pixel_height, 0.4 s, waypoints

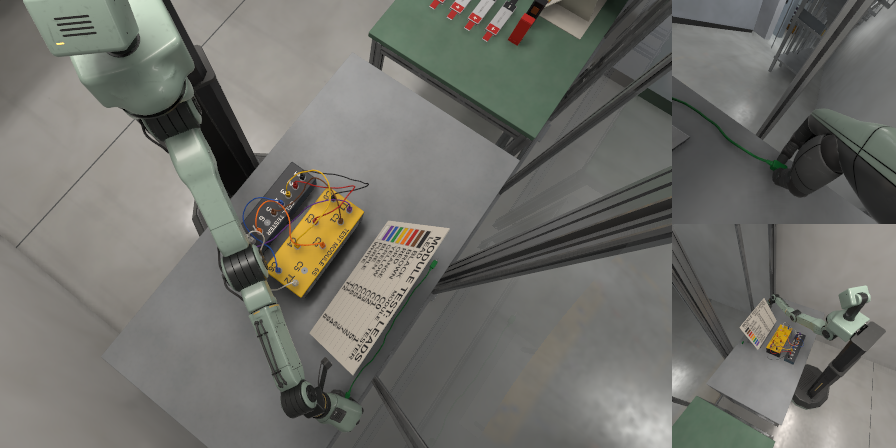R 35 1267 -236, 3 100 4, 83 0 -56, 0, tips 19 42 148, 22 69 150, 8 52 79, -14 50 71. Base. Camera 1289, 0 98 22, 100 0 0

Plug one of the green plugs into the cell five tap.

R346401065500500500500t502517494i502483493m500501497r500501497 B500500500
